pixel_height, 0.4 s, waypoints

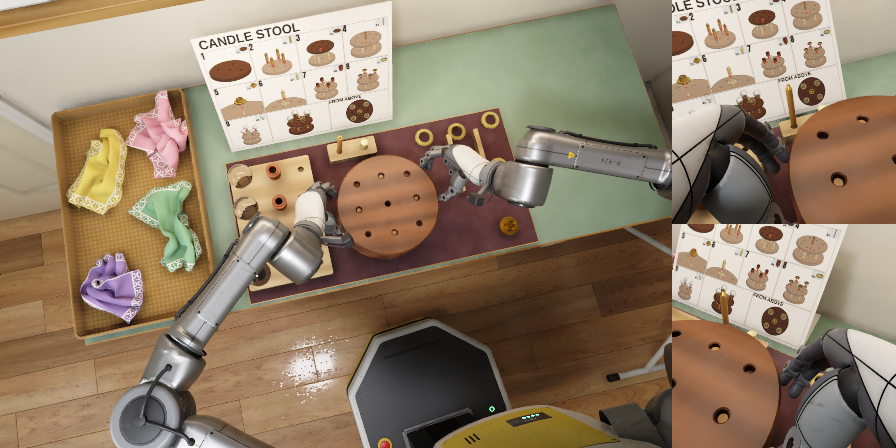R 224 971 275, -38 91 -18, -33 5 94, 63, tips 12 10 134, 25 92 135, 6 86 135, -11 44 70. L 3 972 204, 41 91 7, 28 -5 -96, 62, tips 12 -11 134, 24 -90 135, 7 -86 135, -11 -44 70. Base. Camera 1087, 0 98 18, 100 0 0

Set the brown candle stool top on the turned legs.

R430181112500500501485t501506500i501497500m500500500r500500500 L336210111500500499485t500496500i501503500m500500500r500500500 B500500500
